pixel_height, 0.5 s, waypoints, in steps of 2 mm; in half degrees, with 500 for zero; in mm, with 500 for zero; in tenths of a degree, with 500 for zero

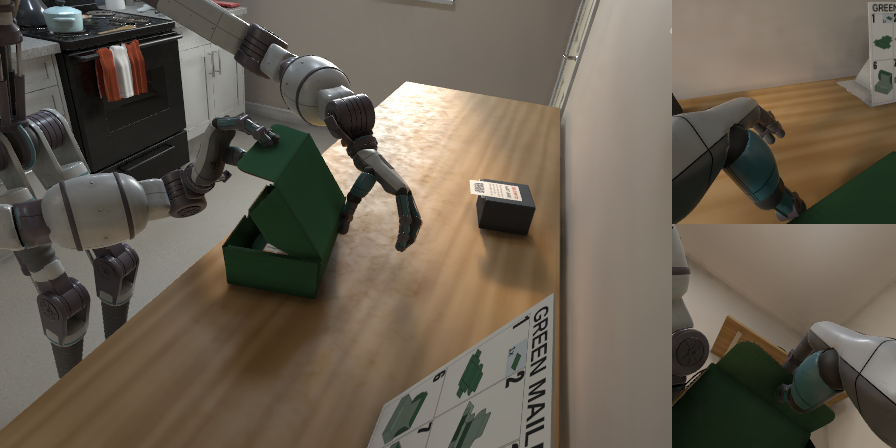R -101 344 825, 89 -17 -42, -16 -99 4, 0, tips 20 49 152, 30 67 156, 5 69 155. L 108 506 796, -19 86 -47, -92 1 39, 101, tips 21 3 153, 30 -118 155, 6 -118 155. Base. Camera 1416, 4 52 85, 100 -7 0

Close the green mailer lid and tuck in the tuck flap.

R268152528499500494500t502508498i499490496m500496498 L371233455500500500503t502503499i500499500m500499500 B500500500
